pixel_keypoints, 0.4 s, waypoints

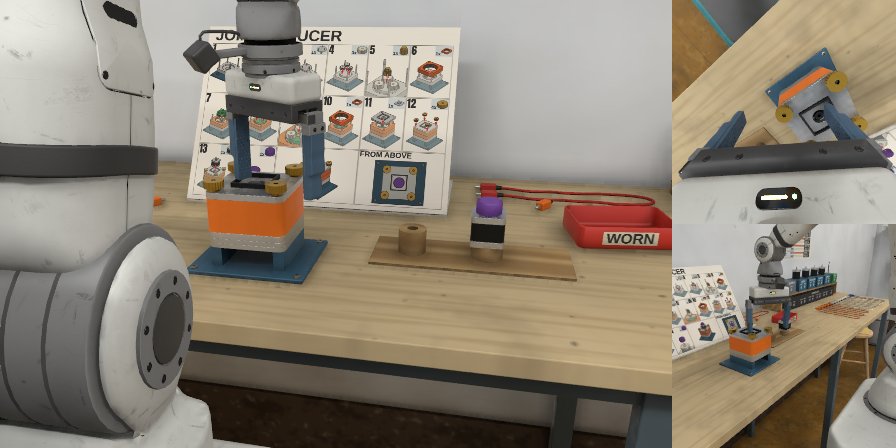R -70 -53 745, 1 94 35, -73 -23 64, 110. Base. Camera 334, -1 -94 -35

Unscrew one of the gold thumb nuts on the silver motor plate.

R435274500478447503405417499 B500500500
